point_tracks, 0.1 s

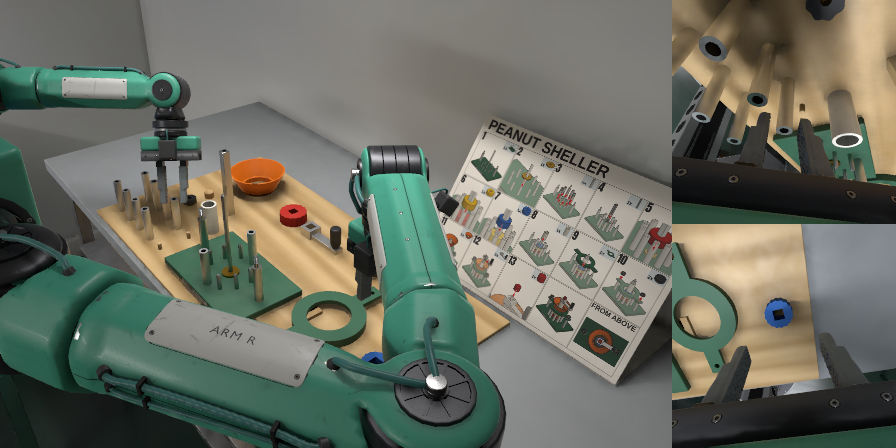R 66 114 881, -1 84 54, 62 43 -65, 70. L -326 -54 1260, 2 99 12, 100 -2 4, 28. Camera 723, 1 -84 -54
0: (386.9, 233.1, 0.816)
1: (361.1, 288.0, 0.910)
2: (404.0, 321.3, 0.851)
10: (170.0, 136.0, 1.245)
11: (184.8, 196.1, 1.261)
12: (160.8, 196.6, 1.259)

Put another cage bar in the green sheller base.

0: (386.9, 233.1, 0.816)
1: (361.1, 288.1, 0.910)
2: (404.0, 321.3, 0.851)
10: (170.7, 138.7, 1.249)
11: (185.0, 198.6, 1.264)
12: (161.7, 198.9, 1.262)
